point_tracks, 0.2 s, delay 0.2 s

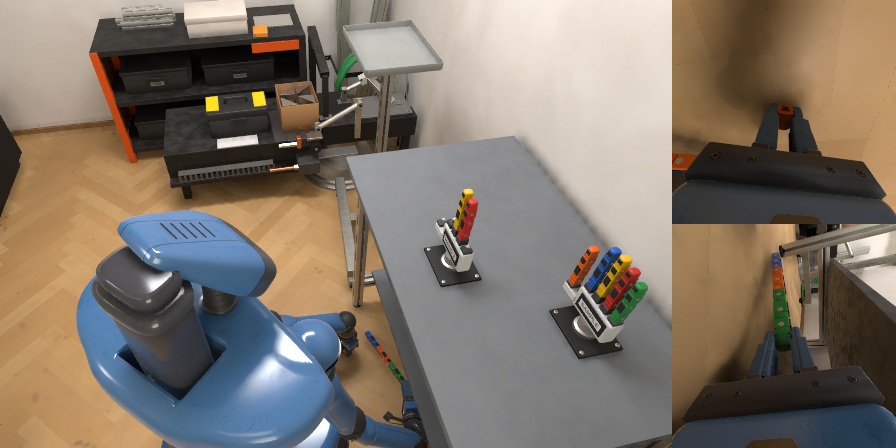R 260 606 1783, -4 -57 82, -1 -82 -57, 22. L 41 515 1937, 1 69 73, -65 -54 53, 19. Base. Camera 1770, 1 -70 -72
0: (410.2, 414.2, 1.685)
1: (404.3, 388.9, 1.795)
2: (405.2, 381.8, 1.771)
10: (345.2, 334.7, 1.850)
11: (342.0, 346.7, 1.947)
12: (348.4, 353.3, 1.927)
base: (0.000, 0.000, 0.000)

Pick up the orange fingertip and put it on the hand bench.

0: (410.2, 414.3, 1.685)
1: (404.5, 386.9, 1.788)
2: (404.9, 383.6, 1.777)
10: (345.5, 330.0, 1.826)
11: (343.8, 344.0, 1.918)
12: (347.1, 347.4, 1.908)
